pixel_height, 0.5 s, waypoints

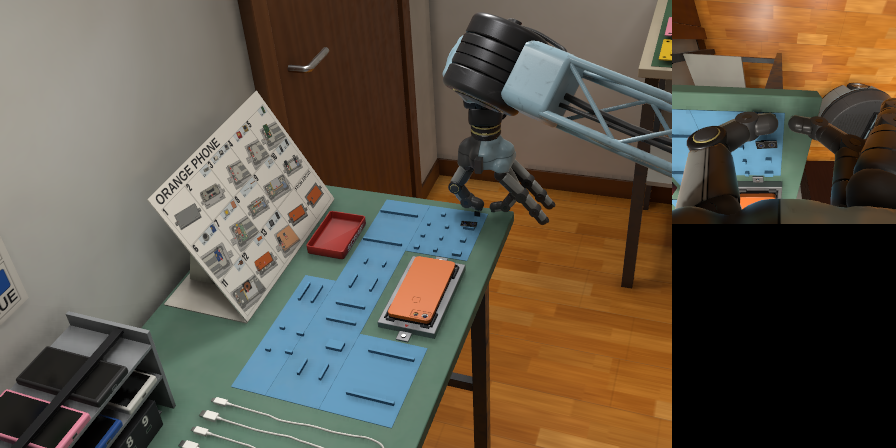R 202 1020 1405, 0 100 -7, 92 -2 -39, 12, tips 0 -20 158, 30 123 158, 0 16 160, -30 123 159. Camera 1034, -7 59 81, 99 12 0

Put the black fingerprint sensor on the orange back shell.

R484211016500500500499t500500500i500501498m500501500r500502499
